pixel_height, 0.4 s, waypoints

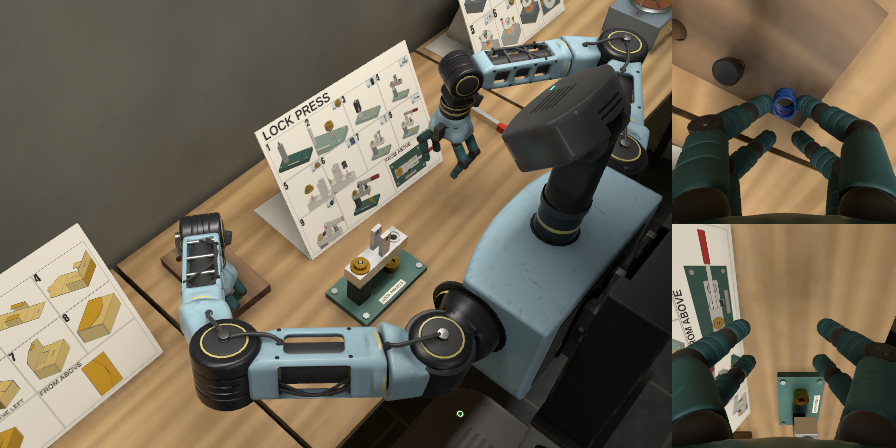R 228 1013 997, 0 100 0, 74 0 -68, 56, tips 19 -36 131, 19 36 131, -19 35 131, -19 -36 131. L -224 1110 704, -1 100 0, 97 1 -25, 18, tips 19 18 131, 19 -17 131, -19 -15 131, -19 15 131. Base. Camera 1156, 0 78 63, 100 0 0

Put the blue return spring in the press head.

R445159143500500500501t500501500i500500500m500500500r500500500 L218304045500500500484t500497499i500507498m500507498r500493498 B500500500
